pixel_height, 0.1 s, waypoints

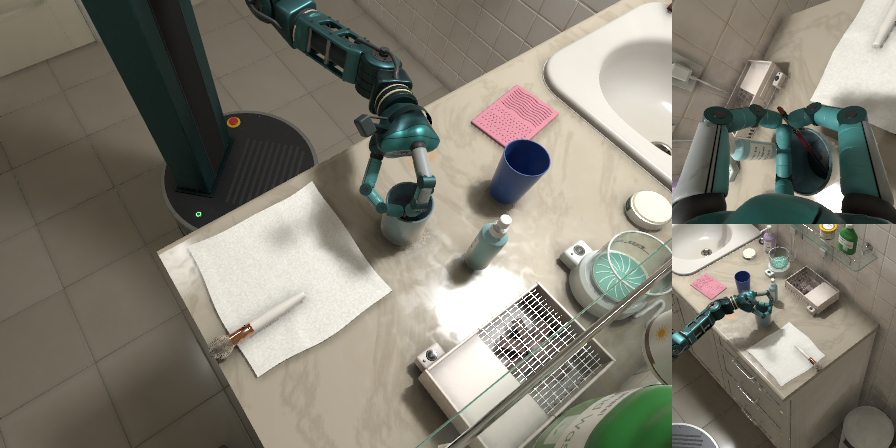R 117 560 313, 7 45 -89, -30 86 41, 8, tips 0 -11 136, 12 7 136, -9 5 136. Camera 670, 2 88 47, 100 -2 0

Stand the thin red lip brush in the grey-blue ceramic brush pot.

R407216114500500500511t500494500i503502500m494504500
